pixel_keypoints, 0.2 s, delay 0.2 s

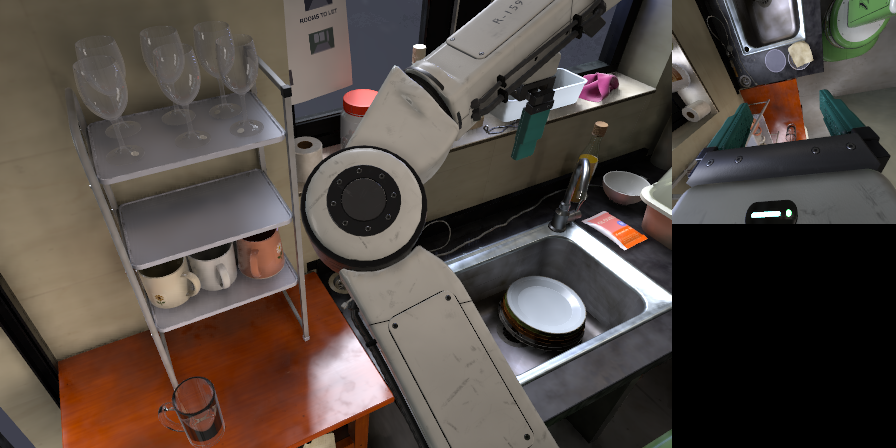R 219 -130 658, 5 69 73, 40 65 -64, 94. Camera 948, -1 -76 -64

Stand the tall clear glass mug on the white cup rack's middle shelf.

R648268492620321506659410534
